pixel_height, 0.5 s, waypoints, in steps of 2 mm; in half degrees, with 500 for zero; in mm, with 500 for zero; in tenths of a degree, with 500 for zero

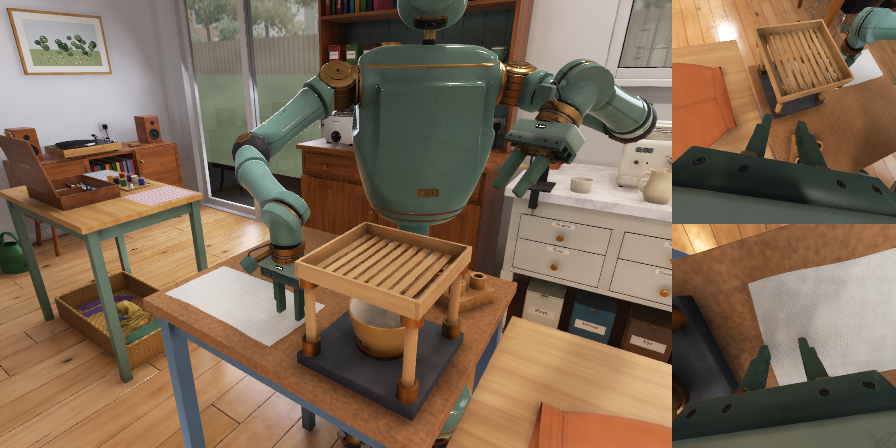R -98 458 697, -1 100 0, -81 -1 58, 40. L 298 189 660, -58 77 -26, -42 0 91, 34. Base. Camera 1334, 0 36 93, 100 1 0

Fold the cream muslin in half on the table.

R289314432500500499500 L509185573 B500500500
